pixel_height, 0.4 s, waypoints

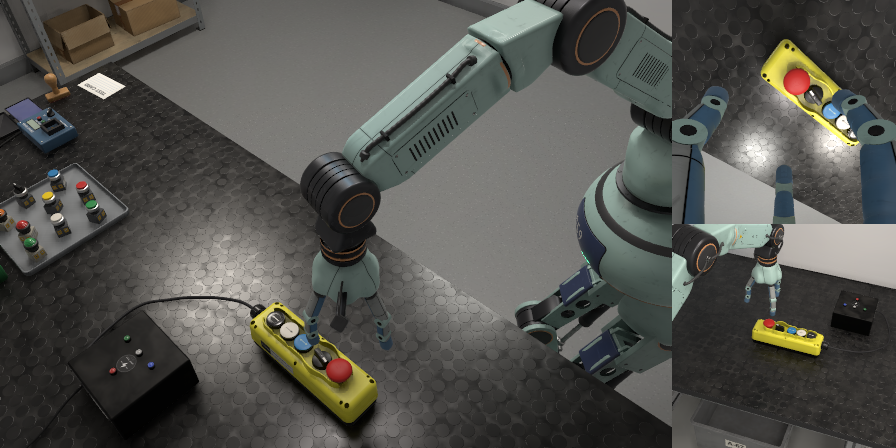R -31 746 530, -1 100 -1, -82 0 58, 102, tips 0 -63 153, 49 28 154, -50 29 154. Camera 947, -5 72 70, 100 7 0

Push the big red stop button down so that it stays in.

R369287248500500499540t500479493i522513492m479511494
